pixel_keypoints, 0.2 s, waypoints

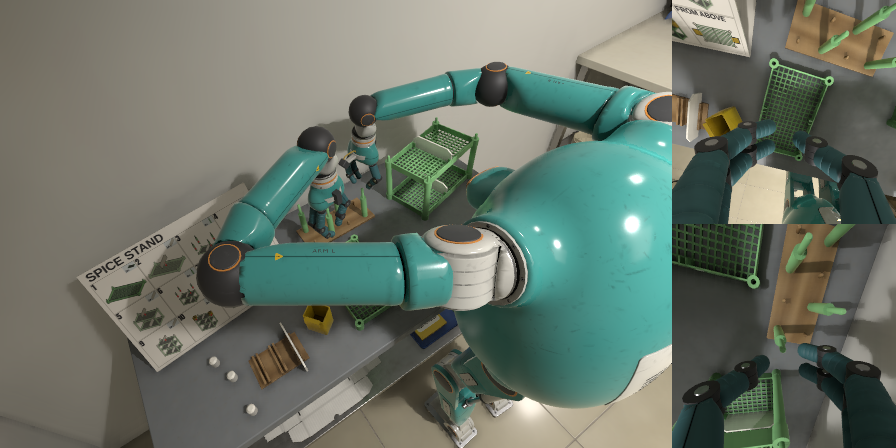R 75 -123 1053, 4 59 80, -74 -52 43, 29, tips 0 -23 145, 12 22 147, -12 23 147. L -7 3 878, 13 64 76, 69 -60 40, 17, tips 0 18 145, 12 -16 146, -12 -17 146. Base. Camera 883, -12 -64 -76

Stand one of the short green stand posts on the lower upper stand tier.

R526387502533442500518428504t500498500i500502500m500502500 L489447500502491501489509498t500501500i500500500m500500500 B500500500
